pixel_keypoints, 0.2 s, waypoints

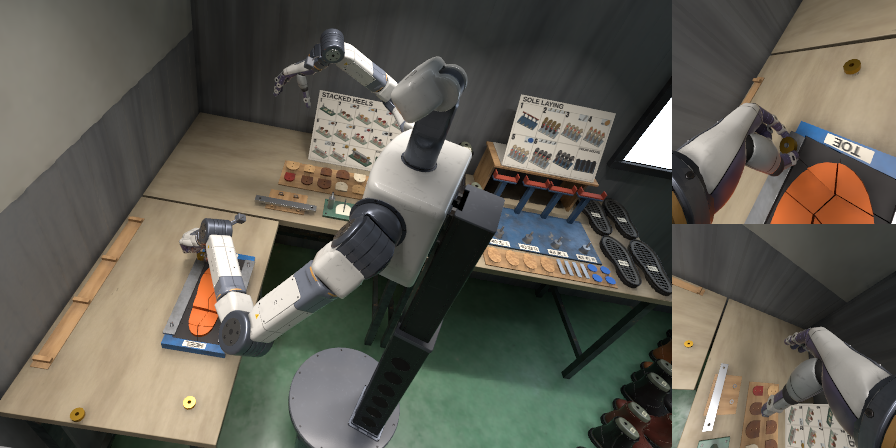R -141 -406 1329, -16 72 68, -89 -41 22, 96, tips 15 -12 123, 21 106 124, 4 106 125, -13 107 122, -28 104 102. L -424 97 1293, -16 72 68, 75 54 -39, 12, tips 20 -28 124, 19 -64 125, 7 -45 63, -10 -43 56, -22 -42 50. Camera 1066, 16 -72 -68

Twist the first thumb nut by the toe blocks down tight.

R459257500 L363504500367547502363541498t496473490i501527488m500500500r500501500l501500500
